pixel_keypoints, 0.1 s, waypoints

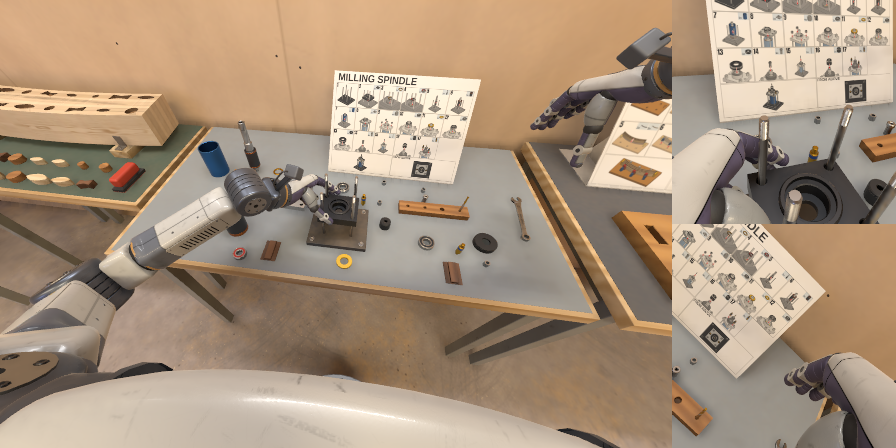R 412 -155 445, 0 61 79, -4 -79 61, 96, tips 15 -12 123, 21 106 124, 4 106 125, -13 107 122, -28 104 102. L -14 -45 617, 66 53 54, -15 80 -59, 81, tips 19 -1 124, 24 -99 126, 6 -95 125, -10 -42 56, -22 -42 51. Camera 550, 0 -61 -79

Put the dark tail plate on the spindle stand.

R776264503737401503700349503t500500500i500500500m500500500r500500500l500500500 L462449553492508557497471540t497460495i498515503m499519498r500501501l501501501
